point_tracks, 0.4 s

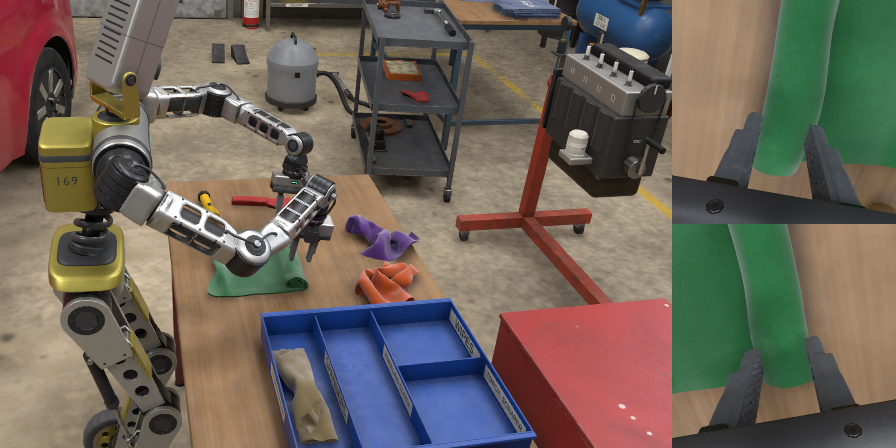R -91 82 1998, -25 79 56, 95 9 31, 36. L -139 -22 2173, -19 93 33, -95 -9 -31, 36. Base. Camera 1130, 7 -87 -49
0: (310.7, 217.7, 1.931)
1: (289.0, 254.1, 1.989)
2: (309.9, 255.7, 2.007)
10: (292.6, 174.2, 2.134)
11: (275.5, 214.1, 2.164)
12: (294.8, 215.9, 2.181)
base: (0.000, 0.000, 0.000)

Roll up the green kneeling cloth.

0: (315.1, 217.6, 1.934)
1: (291.0, 253.2, 1.989)
2: (311.6, 255.8, 2.008)
10: (296.1, 174.5, 2.136)
11: (276.8, 213.6, 2.164)
12: (295.8, 216.3, 2.183)
